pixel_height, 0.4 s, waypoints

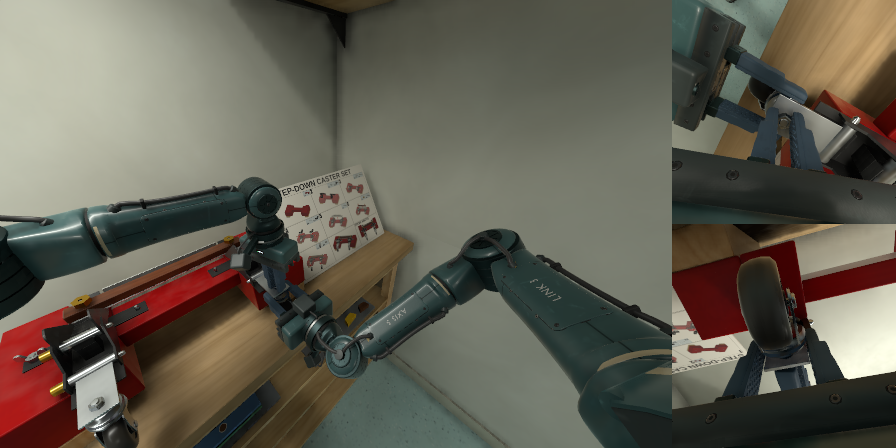R -130 397 357, -72 0 69, -69 0 -72, 43. L -132 370 358, 1 100 0, -89 1 46, 14. Base. Head -15 31. Camera 523, 0 52 86, 100 0 0

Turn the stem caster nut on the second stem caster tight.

R278292127500500500461 L276282153500437500515
